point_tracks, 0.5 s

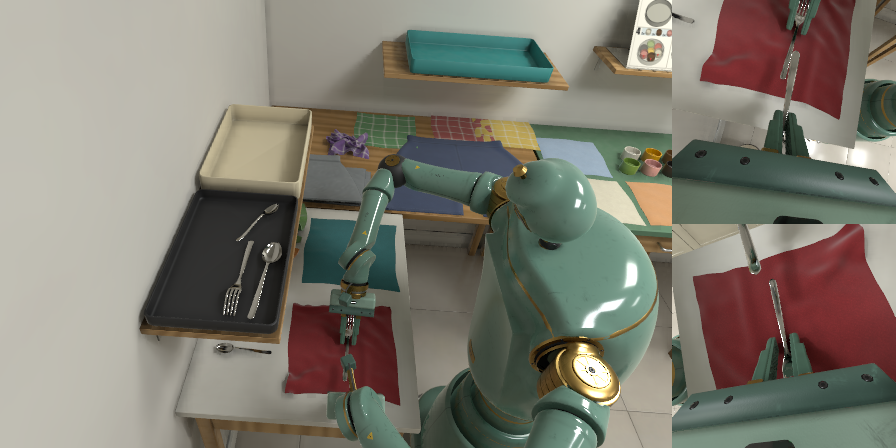R 31 291 1170, -10 98 19, -99 -11 3, 18. L 34 382 999, -4 26 96, 100 5 3, 6. Base. Camera 1028, 5 -73 -68
0: (352.4, 292.8, 1.148)
1: (354.8, 338.6, 1.170)
2: (339.9, 336.9, 1.171)
10: (355.3, 406.4, 0.883)
11: (356.9, 399.9, 0.999)
12: (344.8, 399.4, 0.999)
base: (0.000, 0.000, 0.000)

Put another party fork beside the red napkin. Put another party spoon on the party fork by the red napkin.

0: (351.5, 284.9, 1.140)
1: (354.4, 331.5, 1.161)
2: (337.1, 329.0, 1.164)
10: (355.0, 403.4, 0.888)
11: (356.9, 397.8, 1.004)
12: (345.0, 397.2, 1.003)
